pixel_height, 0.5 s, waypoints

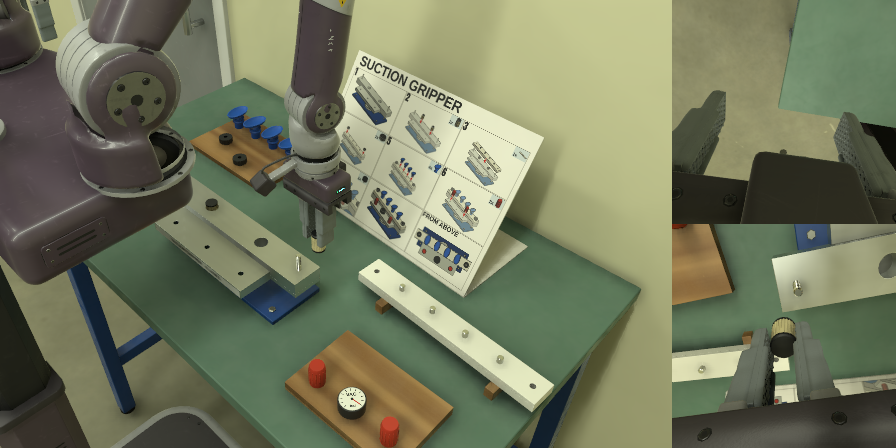R -27 664 749, 0 100 -1, -71 1 70, 21. L -593 545 1228, 0 100 0, 71 0 -70, 94. Base. Camera 838, 0 65 76, 100 0 0

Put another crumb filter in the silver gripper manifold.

R257219148501500501495 L035025292500500500500 B500500500
